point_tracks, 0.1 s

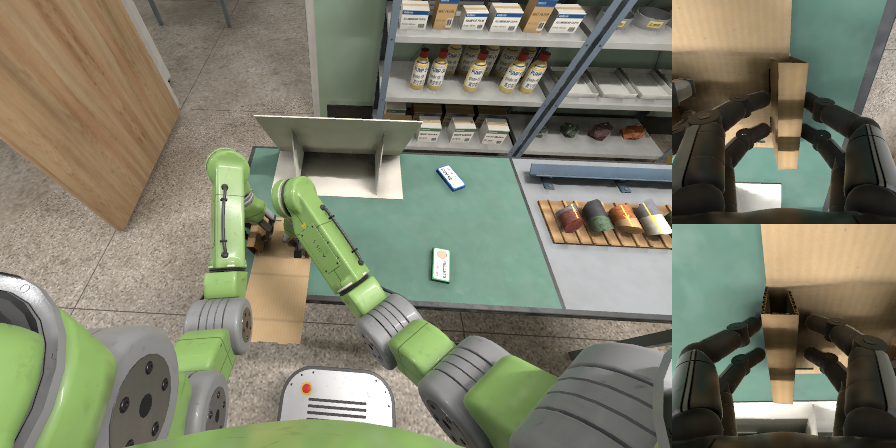R -80 42 813, 1 38 93, -100 -4 3, 42, tips 18 -29 147, 18 29 147, -18 29 147, -18 -29 147. L -220 21 806, 2 54 84, -100 -4 5, 28, tips 18 23 147, 18 -21 145, -18 -22 146, -18 22 147. Base. Head 4 58. Camera 1594, 0 -53 -85
0: (301.6, 221.7, 0.702)
1: (317.5, 238.4, 0.812)
2: (295.5, 237.4, 0.814)
3: (0.018, -0.029, 0.147)
4: (0.018, 0.029, 0.147)
5: (-0.018, 0.029, 0.147)
6: (-0.018, -0.029, 0.147)
10: (244.2, 205.3, 0.705)
11: (247.9, 230.2, 0.807)
12: (264.7, 231.0, 0.805)
13: (0.018, 0.023, 0.147)
14: (0.018, -0.021, 0.145)
15: (-0.018, -0.022, 0.146)
16: (-0.018, 0.022, 0.147)
base: (0.000, 0.000, 0.000)
head: (0.071, 1.014)

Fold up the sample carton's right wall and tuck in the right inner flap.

0: (301.7, 223.9, 0.709)
1: (319.5, 240.2, 0.818)
2: (295.3, 239.3, 0.821)
3: (0.018, -0.029, 0.146)
4: (0.018, 0.036, 0.149)
6: (-0.018, -0.029, 0.146)
10: (243.7, 203.5, 0.700)
11: (246.5, 228.9, 0.803)
12: (267.3, 229.6, 0.799)
13: (0.018, 0.028, 0.147)
14: (0.018, -0.027, 0.146)
15: (-0.018, -0.027, 0.146)
16: (-0.018, 0.027, 0.147)
